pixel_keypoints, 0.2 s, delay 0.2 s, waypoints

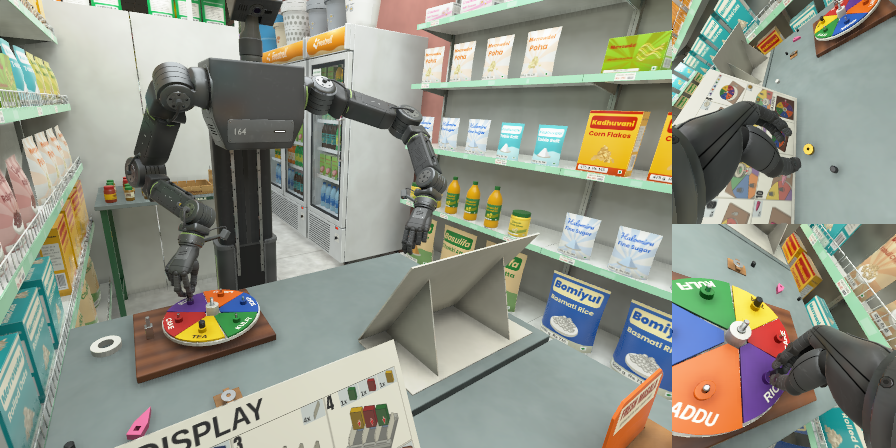R -377 174 879, -3 95 32, -17 31 -94, 7, tips 13 27 105, 20 45 106, 5 48 105, -8 35 50, -18 34 45. L 213 68 976, -3 95 32, 49 -26 83, 31, tips 12 -18 105, 20 -61 105, 5 -61 105, -8 -33 55, -18 -33 50. Base. Camera 540, 3 -95 -32

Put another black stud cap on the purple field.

R348536502355597497351603505t499507498i499496499m500498499r500499500l500500500 L578474501576529504569539496t500500500i500500500m500500500r500500499l500500500 B500499500
